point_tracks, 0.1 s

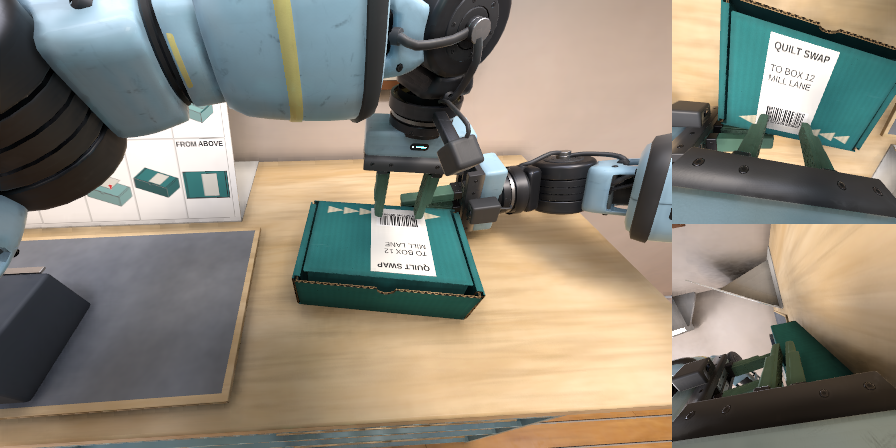R 113 -31 406, -98 12 17, 20 68 70, 7. L 88 -23 366, 0 69 72, -100 -6 5, 44. Base. Head -3 46. Camera 1181, 0 -70 -72
0: (491.5, 191.8, 0.387)
1: (407.9, 196.3, 0.397)
2: (408.1, 209.1, 0.416)
10: (418.2, 122.8, 0.279)
11: (375.1, 204.9, 0.367)
12: (421.6, 207.5, 0.364)
base: (0.000, 0.000, 0.000)
head: (-0.051, 0.800)

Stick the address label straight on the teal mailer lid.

0: (491.5, 192.0, 0.387)
1: (407.9, 195.9, 0.397)
2: (408.0, 209.4, 0.416)
10: (418.2, 125.2, 0.281)
11: (376.4, 206.4, 0.369)
12: (420.5, 208.9, 0.366)
